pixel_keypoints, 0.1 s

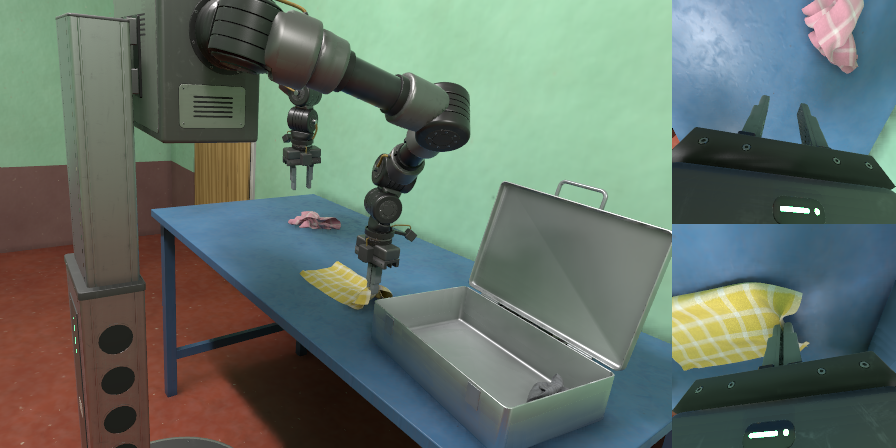R 89 155 1231, -9 95 31, 57 30 -76, 2. L -110 -124 1615, -5 91 40, 91 -13 40, 40. Base. Camera 541, 8 -95 -29

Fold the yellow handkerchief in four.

R541522499533590497537593501 B500500500
